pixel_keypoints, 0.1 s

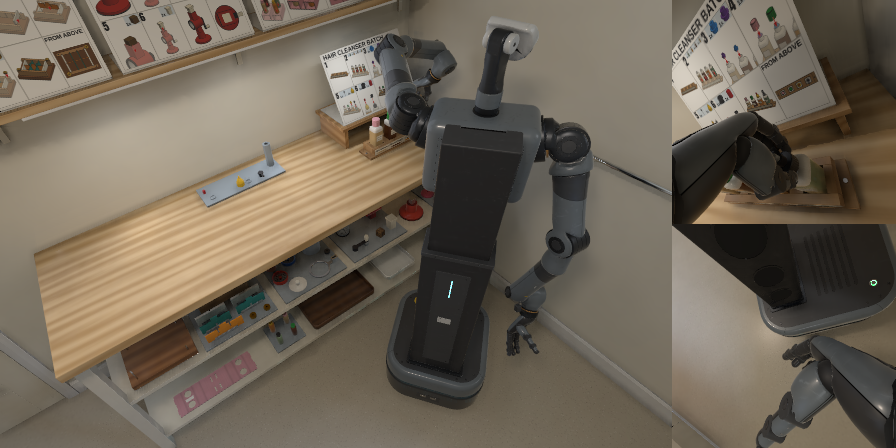R 694 472 1482, 14 94 -30, -36 33 87, 96, tips 17 -13 122, 29 106 123, 6 107 125, -18 107 121. L 365 -539 1760, 7 71 70, 86 31 -40, 23, tips 17 -27 123, 25 -67 124, 6 -66 123, -13 -40 61. Base. Camera 1896, -8 -71 -70

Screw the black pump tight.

R676639500t500500500 L583277500583319500579315500t502476492i499513496m500510496r500500498 B500500500
